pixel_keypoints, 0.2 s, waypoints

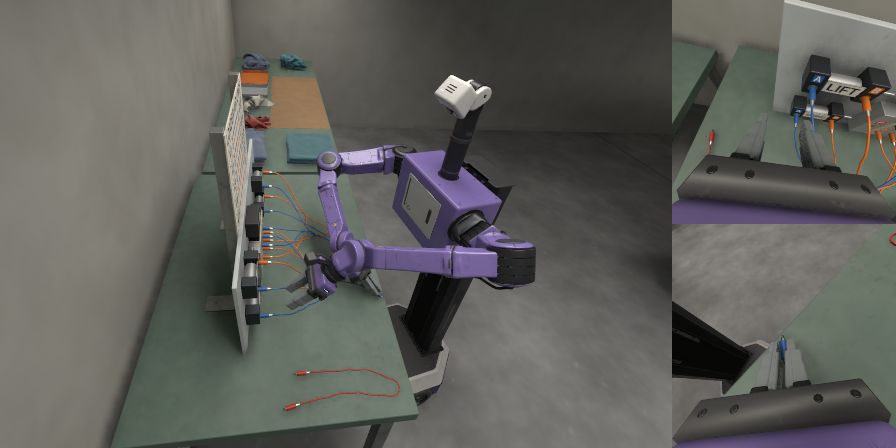R 138 233 1207, 57 81 14, -55 50 -67, 10. L -116 188 902, -79 53 30, -14 -64 76, 45. Base. Camera 954, 8 -77 -64

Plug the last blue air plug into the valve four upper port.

R519556498540595495537600501 L502610502465627502467659502 B500500500
